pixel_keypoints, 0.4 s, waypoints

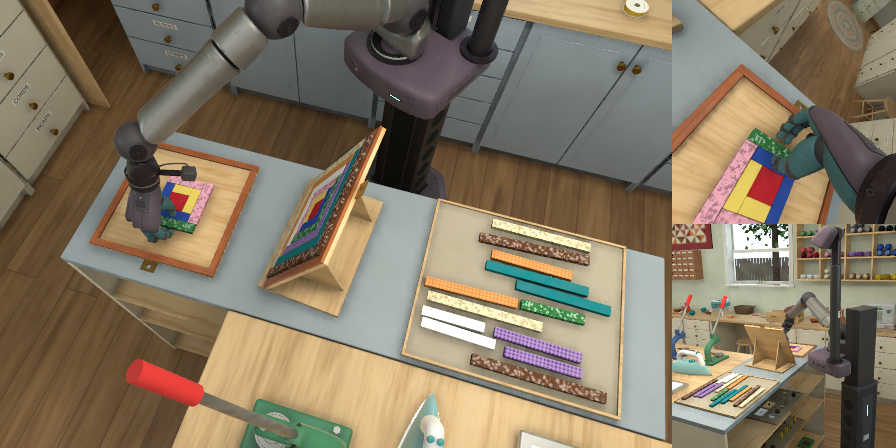R -374 -5 1101, 7 18 98, -26 95 -16, 27, tips 15 26 125, 24 68 126, 6 67 125, -10 41 65, -21 40 59. Base. Camera 1894, 1 -45 -89

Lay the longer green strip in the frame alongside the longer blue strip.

R350457398374466409368493409t501500500i500499500m500500500r500499501l500500500 B500500500
